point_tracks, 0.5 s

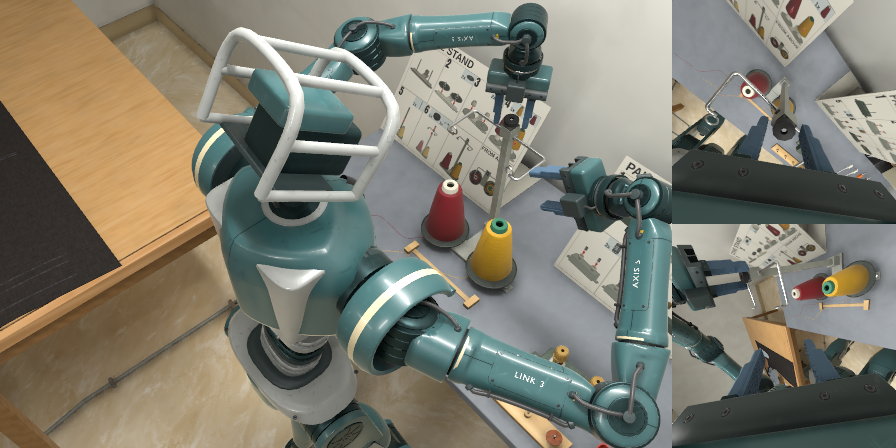R 354 -59 1109, -47 -13 87, 40 85 35, 55. L 344 -206 1276, 7 64 77, 94 21 -26, 44. Base. Camera 1271, -6 -62 -78
0: (601.0, 195.0, 1.004)
1: (536.3, 168.9, 1.096)
2: (549.3, 207.2, 1.122)
10: (519.8, 67.7, 1.183)
11: (527.2, 120.6, 1.267)
12: (494.3, 115.2, 1.284)
base: (0.000, 0.000, 0.000)

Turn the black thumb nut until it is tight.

0: (600.9, 194.8, 1.005)
1: (536.2, 168.8, 1.096)
2: (549.2, 207.1, 1.122)
10: (519.7, 67.7, 1.184)
11: (519.8, 119.4, 1.271)
12: (501.3, 116.4, 1.280)
